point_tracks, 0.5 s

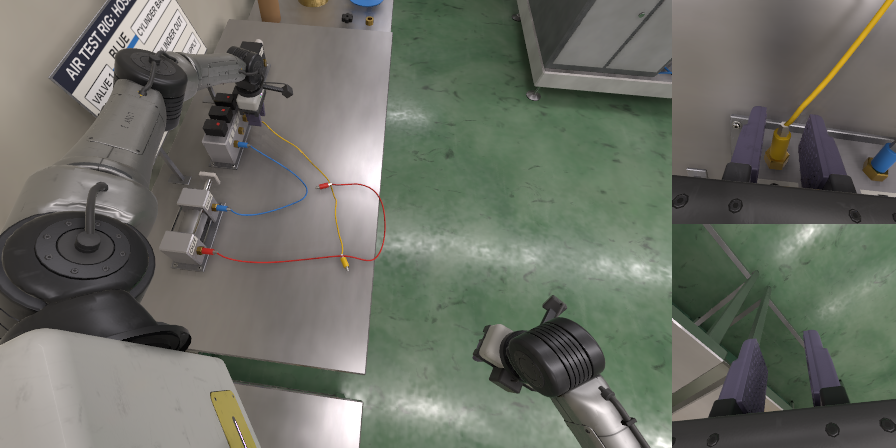R 272 230 546, 3 40 92, 84 48 -24, 34. L -236 -319 943, -5 43 90, -13 89 -43, 31. Base. Head 58 64. Camera 769, 0 -44 -90
0: (529.7, 355.4, 0.436)
1: (477.8, 347.7, 0.552)
2: (507.7, 365.8, 0.539)
10: (247.6, 82.2, 0.835)
11: (253.7, 122.1, 0.932)
12: (257.8, 109.4, 0.954)
base: (0.000, 0.000, 0.000)
head: (1.013, 1.116)

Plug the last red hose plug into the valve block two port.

0: (529.5, 355.2, 0.436)
1: (477.7, 347.5, 0.552)
2: (507.5, 365.6, 0.539)
10: (268.5, 85.5, 0.777)
11: (273.2, 128.0, 0.873)
12: (275.4, 114.4, 0.895)
head: (1.011, 1.116)
